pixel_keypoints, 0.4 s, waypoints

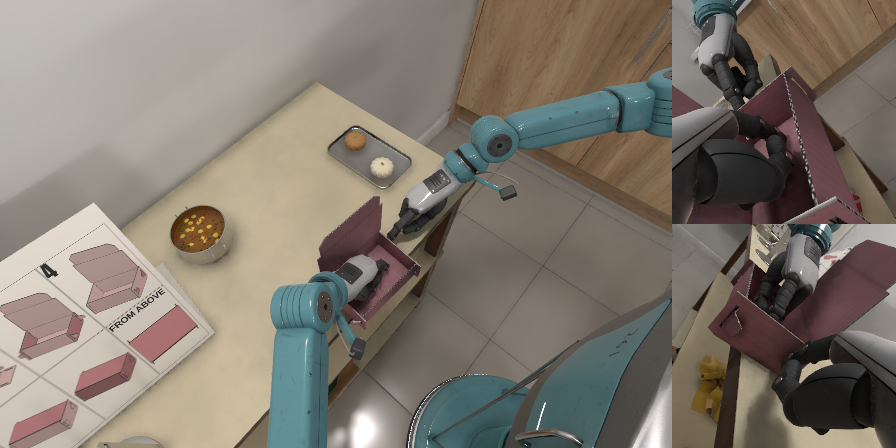R 150 4 777, -19 58 79, -88 25 -39, 0, tips 32 78 95, 28 107 123, 5 40 64. L 49 124 724, 12 43 89, -55 78 -30, 0, tips 32 -78 94, 29 -110 122, 6 -41 64. Base. Camera 1511, -5 -51 -86

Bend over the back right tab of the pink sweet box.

R594444502575500502567503502t500500500i501504498m500500500 L522569517521610511527598512t500500500i498515504m500500500 B500500500
